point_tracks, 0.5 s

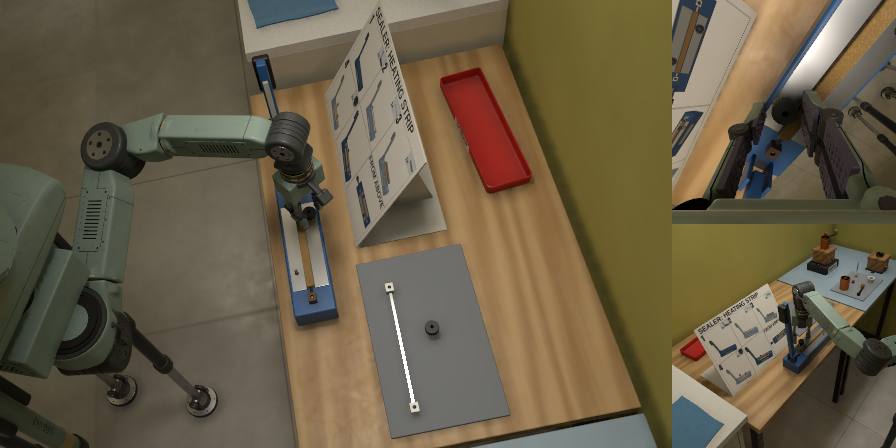R -56 -29 1488, 12 49 86, -72 64 -27, 38. Base. Camera 1351, -12 -49 -86
0: (298.1, 176.4, 1.385)
1: (317.9, 199.8, 1.496)
2: (296.9, 217.8, 1.481)
base: (0.000, 0.000, 0.000)

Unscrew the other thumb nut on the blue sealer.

0: (298.4, 176.7, 1.385)
1: (321.4, 211.5, 1.482)
2: (294.3, 206.7, 1.495)
